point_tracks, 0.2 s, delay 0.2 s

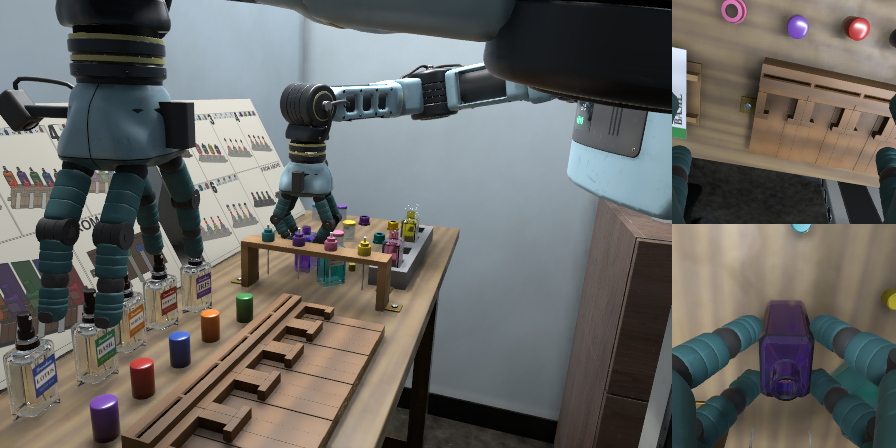R -51 27 832, -4 96 27, 96 11 -25, 25, tips 18 -19 132, 19 22 131, -19 21 132, -19 -20 131. L -151 33 372, -4 96 27, 13 -26 96, 112, tips 19 66 131, 19 -66 131, -19 -66 131, -19 66 131. Base. Camera 301, 4 -96 -27
0: (306.1, 168.0, 0.799)
1: (292.1, 237.5, 0.837)
2: (317.4, 240.5, 0.826)
3: (0.018, -0.019, 0.132)
4: (0.019, 0.022, 0.131)
5: (-0.019, 0.021, 0.132)
6: (-0.019, -0.020, 0.131)
10: (121.4, 102.1, 0.340)
11: (172.5, 240.8, 0.435)
12: (79.4, 302.9, 0.309)
13: (0.019, 0.066, 0.131)
14: (0.019, -0.066, 0.131)
15: (-0.019, -0.066, 0.131)
16: (-0.019, 0.066, 0.131)
base: (0.000, 0.000, 0.000)

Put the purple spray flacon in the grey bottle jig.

0: (306.1, 168.1, 0.799)
1: (297.0, 238.2, 0.835)
2: (312.4, 240.0, 0.828)
3: (0.019, -0.002, 0.125)
4: (0.019, -0.003, 0.121)
5: (-0.019, -0.004, 0.120)
6: (-0.019, 0.004, 0.121)
10: (121.2, 102.3, 0.340)
11: (172.4, 240.9, 0.435)
12: (79.2, 303.1, 0.309)
